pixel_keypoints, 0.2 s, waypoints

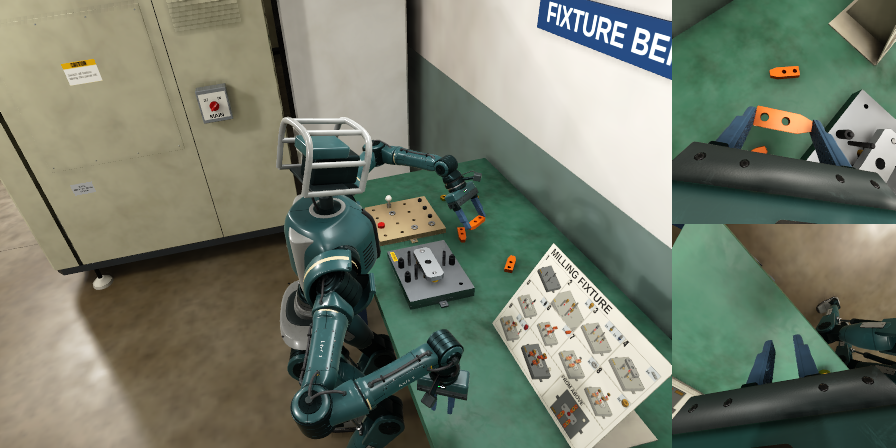R 252 432 1120, 10 81 57, -94 -10 32, 27. L 471 -14 1600, 49 87 8, -73 46 -51, 76. Base. Camera 1085, -11 -81 -57

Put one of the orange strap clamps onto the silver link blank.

R606722500 L613454486616511487637497476 B500500500
